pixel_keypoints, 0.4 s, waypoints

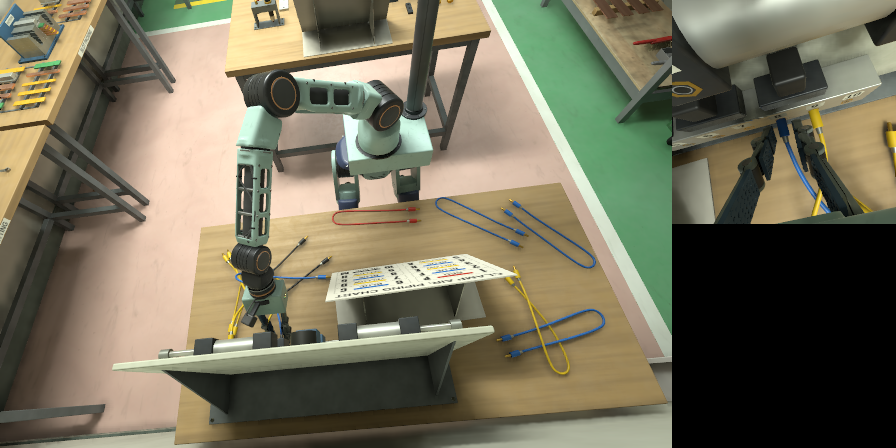R -152 305 866, 13 82 56, -99 11 7, 26. Base. Camera 967, -11 -45 -89

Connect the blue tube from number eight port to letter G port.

R426600481449641487432648483 B500500500
